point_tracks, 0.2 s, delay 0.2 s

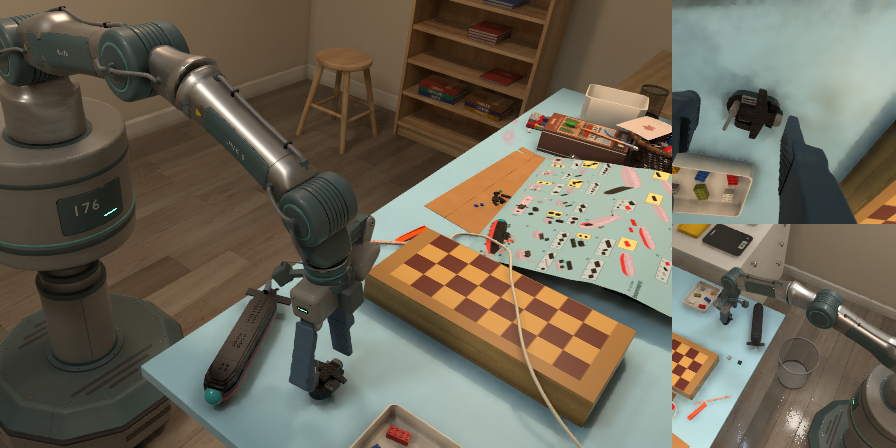R 5 184 886, 11 82 56, 59 -51 63, 78. Camera 697, 9 -83 -56
0: (329.4, 285.3, 0.818)
1: (318.6, 368.4, 0.855)
2: (357.4, 326.3, 0.916)

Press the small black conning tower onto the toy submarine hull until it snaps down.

0: (331.8, 302.6, 0.836)
1: (321.3, 383.4, 0.872)
2: (359.2, 341.1, 0.934)
